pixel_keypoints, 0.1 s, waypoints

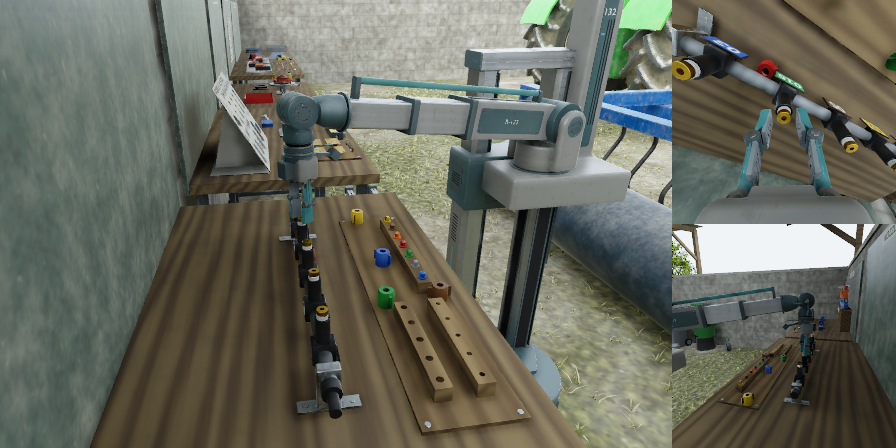R -77 -24 1058, 1 91 41, 64 31 -70, 31. Camera 568, -1 -91 -41

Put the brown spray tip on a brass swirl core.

R472392504467465502480473507
